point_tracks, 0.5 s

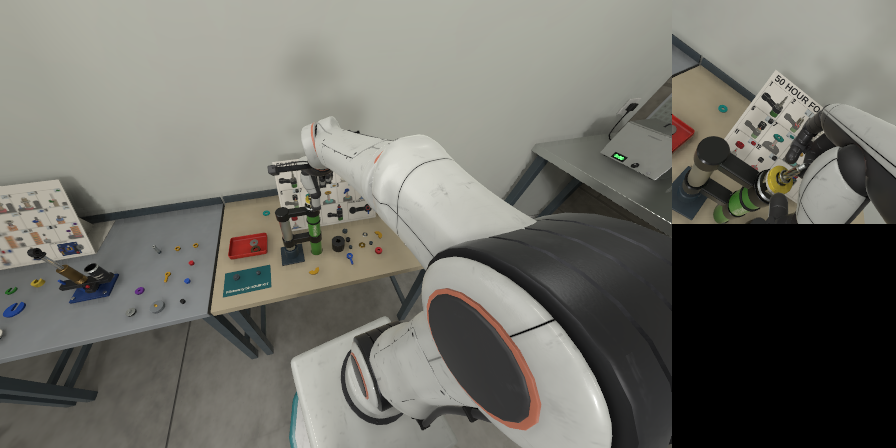R -77 -81 724, 0 67 74, -25 -72 65, 27, tips 23 33 155, 23 100 157, 9 62 103, -14 58 90, -31 57 81. Base. Head -23 48. Camera 1521, 0 -67 -74
0: (308.0, 166.0, 0.635)
1: (312.5, 202.8, 0.708)
2: (309.8, 193.3, 0.739)
3: (0.023, 0.033, 0.155)
4: (0.023, 0.100, 0.157)
5: (0.009, 0.062, 0.103)
6: (-0.014, 0.058, 0.090)
7: (-0.031, 0.057, 0.081)
base: (0.000, 0.000, 0.000)
head: (-0.398, 0.830)

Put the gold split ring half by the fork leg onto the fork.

0: (307.3, 162.4, 0.626)
1: (312.0, 200.0, 0.700)
2: (309.3, 190.6, 0.730)
3: (0.023, 0.032, 0.155)
4: (0.024, 0.100, 0.157)
5: (0.009, 0.062, 0.105)
6: (-0.014, 0.057, 0.094)
7: (-0.030, 0.055, 0.085)
